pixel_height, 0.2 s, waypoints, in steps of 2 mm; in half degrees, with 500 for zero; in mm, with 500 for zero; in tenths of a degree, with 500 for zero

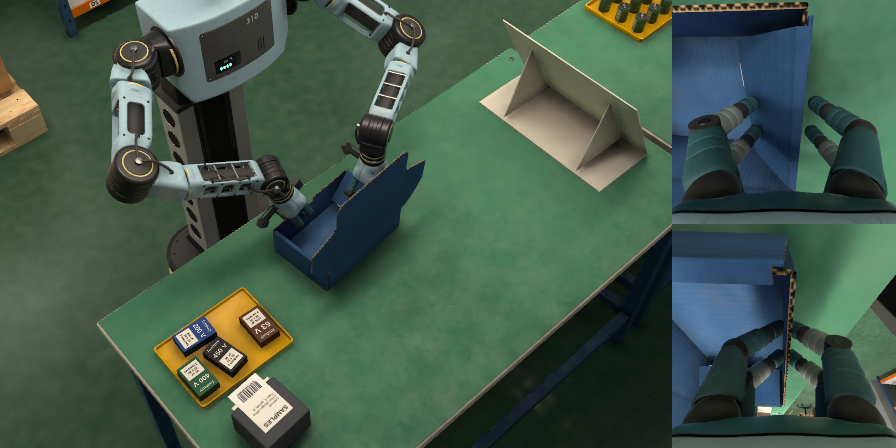R -111 1646 1274, 23 95 21, -75 4 66, 0, tips 19 -4 130, 19 8 130, -19 7 130, -19 -5 130. L 57 1645 1333, -7 100 -7, 68 10 73, 49, tips 19 32 131, 19 -33 131, -19 -33 131, -19 33 131. Base. Camera 2500, -1 80 61, 100 1 0

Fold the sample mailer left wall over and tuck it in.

R297218425500500500500t500524485i500462469m500466475r500529480 L368199423505500496500t500500500i500501500m500501500r500500500 B500500500
